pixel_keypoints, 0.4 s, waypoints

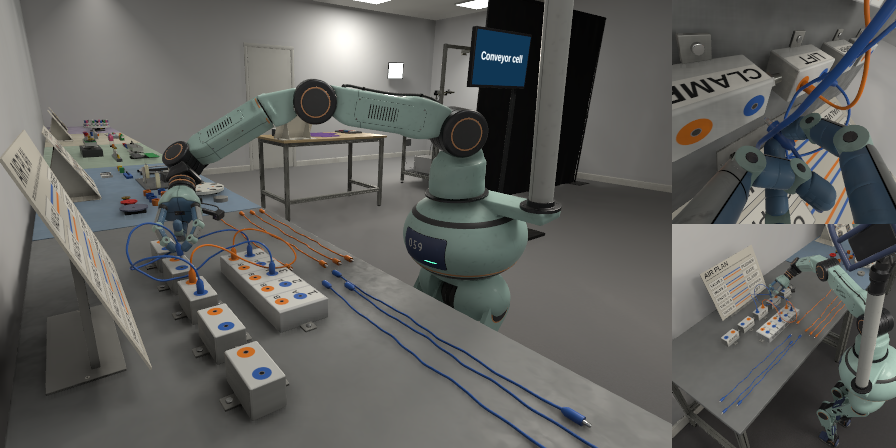R -325 47 832, 18 79 -58, 13 -61 -78, 18, tips 0 29 102, 12 0 143, -10 -4 141. Base. Camera 390, 1 -95 -30

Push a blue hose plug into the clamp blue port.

R346467500345539497341526503t500500500i479496487m517501492 B500500500
